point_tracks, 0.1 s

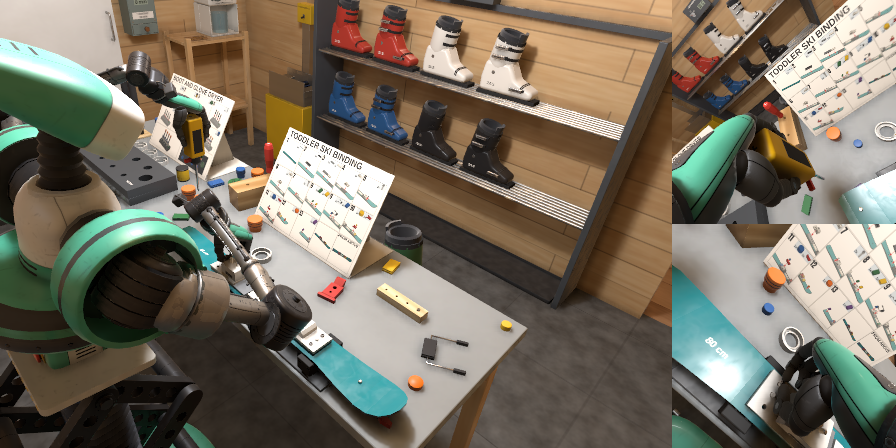R -275 95 1206, -12 89 44, 55 -31 78, 0, tips 17 39 106, 19 58 107, 7 44 67, -10 41 60, -21 40 54. L -374 -222 1219, -5 83 56, -71 36 -61, 36, tips 15 -21 125, 21 -72 125, 4 -71 125, -12 -63 121, -28 -68 109. Base. Camera 817, 5 -83 -55
0: (230.0, 218.4, 1.153)
1: (226.1, 261.2, 1.198)
2: (231.7, 258.4, 1.214)
3: (0.017, 0.039, 0.106)
4: (0.019, 0.058, 0.107)
5: (0.007, 0.044, 0.067)
6: (-0.010, 0.041, 0.060)
7: (-0.021, 0.040, 0.054)
10: (186.7, 93.3, 1.152)
11: (182.7, 141.0, 1.202)
12: (201.8, 135.7, 1.235)
13: (0.015, -0.021, 0.125)
14: (0.021, -0.072, 0.125)
15: (0.004, -0.071, 0.125)
16: (-0.012, -0.063, 0.121)
17: (-0.028, -0.068, 0.109)
base: (0.000, 0.000, 0.000)

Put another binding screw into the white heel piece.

0: (230.0, 218.4, 1.154)
1: (226.2, 261.2, 1.198)
2: (231.7, 258.4, 1.214)
3: (0.018, 0.041, 0.106)
4: (0.019, 0.056, 0.106)
5: (0.007, 0.044, 0.068)
6: (-0.010, 0.041, 0.061)
7: (-0.021, 0.040, 0.055)
10: (186.8, 92.9, 1.151)
11: (185.4, 139.9, 1.206)
12: (199.3, 136.0, 1.230)
13: (0.019, -0.057, 0.112)
14: (0.021, -0.049, 0.117)
15: (0.004, -0.059, 0.121)
16: (-0.012, -0.062, 0.121)
17: (-0.028, -0.067, 0.109)
